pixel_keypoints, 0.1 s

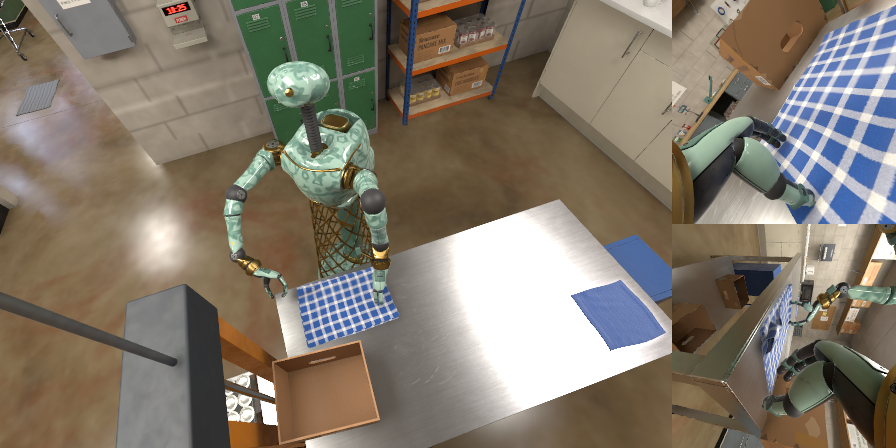R -210 254 1154, 26 96 13, 96 -23 -19, 32, tips 13 17 105, 18 62 106, 3 62 105. L 150 239 1146, 12 55 83, 4 -83 55, 70, tips 13 2 104, 18 -81 105, 3 -81 105. Camera 1122, -11 -55 -83

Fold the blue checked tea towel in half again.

R432557500436605499447601501t500500500i500500500m500500500 L540578503540580505541619501t500500500i500500500m500500500
